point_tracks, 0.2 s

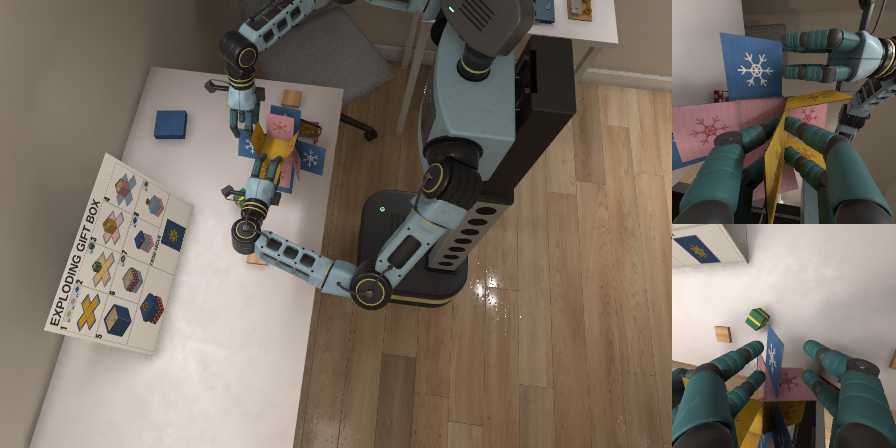R -230 -251 1291, -6 61 79, 10 -78 61, 40, tips 19 -28 131, 19 28 131, -19 28 131, -19 -29 131. L -160 -158 1247, 20 -85 50, 4 -50 -87, 0, tips 19 6 128, 19 -5 128, -19 -5 131, -19 6 129. Base. Camera 2118, 2 -37 -93
0: (241.5, 86.9, 1.196)
1: (243.2, 133.2, 1.273)
2: (248.0, 117.7, 1.310)
3: (0.019, -0.028, 0.131)
4: (0.019, 0.028, 0.131)
5: (-0.019, 0.028, 0.131)
6: (-0.019, -0.029, 0.131)
10: (257.3, 199.0, 1.187)
11: (270.3, 156.8, 1.238)
12: (270.8, 161.8, 1.256)
13: (0.019, 0.006, 0.128)
14: (0.019, -0.005, 0.128)
15: (-0.019, -0.005, 0.131)
16: (-0.019, 0.006, 0.129)
base: (0.000, 0.000, 0.000)

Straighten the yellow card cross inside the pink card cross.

0: (239.5, 72.6, 1.193)
1: (241.0, 121.2, 1.263)
2: (245.8, 106.8, 1.303)
3: (0.019, -0.029, 0.130)
4: (0.019, 0.028, 0.130)
10: (257.3, 198.9, 1.187)
11: (270.2, 156.7, 1.238)
12: (270.8, 161.7, 1.256)
13: (0.019, -0.010, 0.120)
14: (0.019, 0.025, 0.105)
15: (-0.020, 0.031, 0.101)
16: (-0.020, -0.027, 0.103)
